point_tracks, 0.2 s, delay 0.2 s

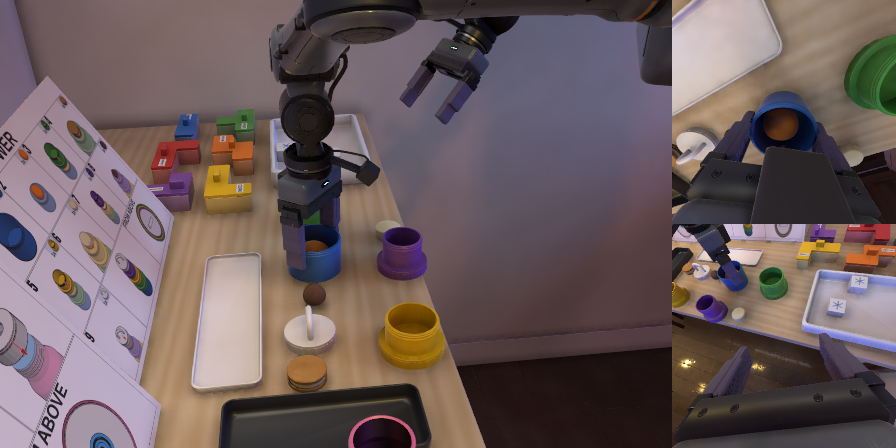R 160 -210 1167, -58 81 5, -51 -42 75, 94. L -33 31 975, 3 86 50, 52 -44 73, 80. Base. Camera 557, -3 -86 -50
0: (464.8, 49.7, 1.161)
1: (445.0, 114.6, 1.124)
2: (405.8, 96.5, 1.210)
10: (308.5, 171.1, 0.914)
11: (330.4, 228.9, 1.011)
12: (293.3, 260.3, 0.938)
base: (0.000, 0.000, 0.000)

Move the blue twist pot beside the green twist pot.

0: (466.1, 57.0, 1.162)
1: (443.5, 120.3, 1.123)
2: (405.6, 101.5, 1.210)
10: (307.8, 156.0, 0.905)
11: (329.4, 216.4, 1.001)
12: (293.3, 245.9, 0.930)
